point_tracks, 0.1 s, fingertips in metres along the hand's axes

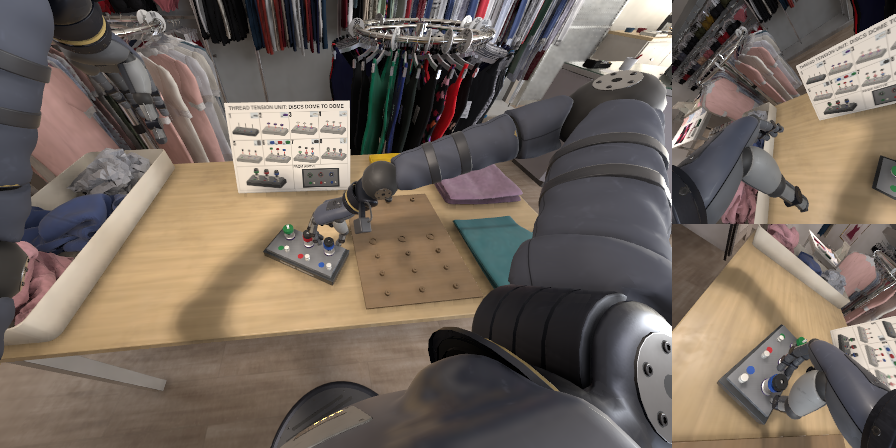R -18 42 580, 1 68 74, -97 -16 16, 33, tips 15 23 124, 24 71 125, 6 71 125, -10 40 66, -21 39 60. L -305 -176 387, 0 67 74, 47 65 -59, 96, tips 15 12 123, 21 -106 124, 4 -106 125, -13 -107 122, -28 -104 102. Base. Camera 546, 0 -67 -74
0: (326.5, 205.3, 0.491)
1: (338.2, 241.1, 0.575)
2: (318.2, 237.6, 0.584)
3 thumb: (0.015, 0.023, 0.124)
4 index: (0.024, 0.071, 0.125)
5 middle: (0.006, 0.071, 0.125)
6 ring: (-0.010, 0.040, 0.066)
7 little: (-0.021, 0.039, 0.060)
10: (106.1, 30.1, 0.299)
11: (158.7, 135.0, 0.353)
12: (158.4, 109.3, 0.422)
13 thumb: (0.015, 0.012, 0.123)
14 index: (0.021, -0.106, 0.124)
15 middle: (0.004, -0.106, 0.125)
16 ring: (-0.013, -0.107, 0.122)
17 little: (-0.028, -0.104, 0.102)
base: (0.000, 0.000, 0.000)

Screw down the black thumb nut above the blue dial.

0: (326.8, 205.2, 0.491)
1: (338.4, 239.1, 0.580)
2: (317.9, 239.1, 0.580)
4 index: (0.024, 0.071, 0.126)
5 middle: (0.006, 0.071, 0.126)
10: (106.6, 30.1, 0.299)
11: (159.1, 135.0, 0.353)
12: (158.7, 109.2, 0.422)
